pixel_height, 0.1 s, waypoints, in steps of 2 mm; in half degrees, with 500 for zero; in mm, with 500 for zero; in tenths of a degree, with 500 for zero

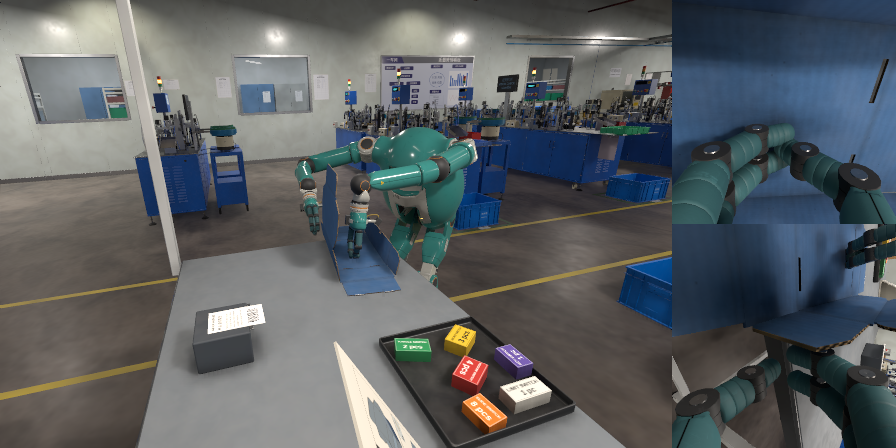R -100 475 1300, 14 58 -81, 9 -82 -57, 4, tips 0 -11 146, 12 10 147, -12 10 147. L 47 486 1079, -11 98 -14, 18 -12 -98, 0, tips 0 1 143, 12 0 143, -12 -1 145. Base. Camera 1304, -1 33 94, 100 3 0

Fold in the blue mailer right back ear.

R313230413500500500499t500500500i500500500m500500500 L354257402501500500500t500481488i500514494m500516491 B500500500
